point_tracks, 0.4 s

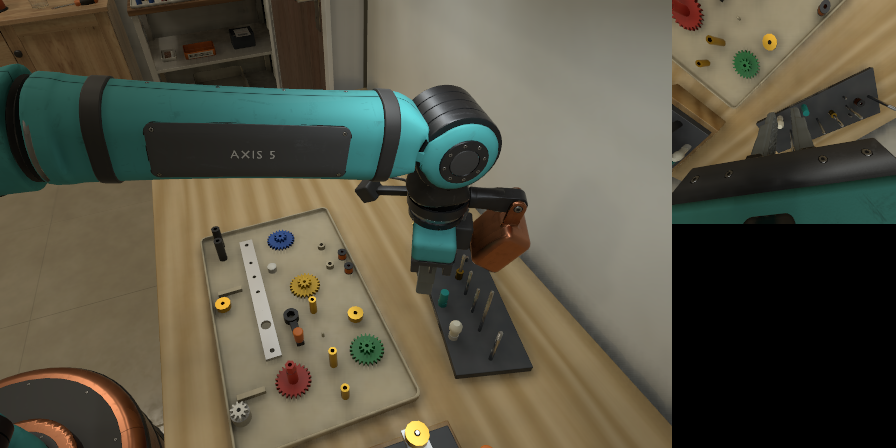R 122 73 590, 4 72 69, 17 -69 71, 20. Camera 1381, -4 -73 -69
0: (434.3, 212.0, 0.507)
1: (423.3, 287.8, 0.576)
2: (424.0, 265.3, 0.604)

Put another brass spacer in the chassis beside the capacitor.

0: (367.4, 278.8, 0.463)
1: (363.8, 352.6, 0.531)
2: (367.6, 325.0, 0.560)
